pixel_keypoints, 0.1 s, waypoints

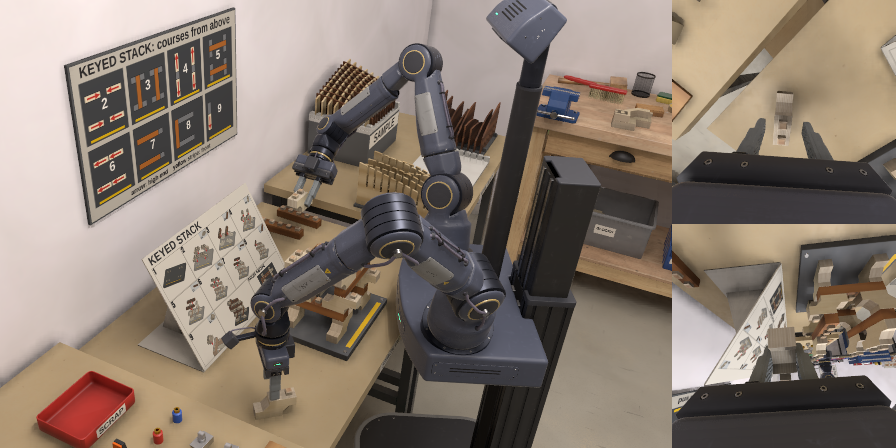R -93 -64 1794, -38 88 -30, 90 27 -34, 29. L -136 337 1409, -6 85 52, -29 -51 81, 52. Base. Camera 1105, 6 -85 -52

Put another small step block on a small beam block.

R488416479467473476473477482 L436671500431719500439754500 B500500501
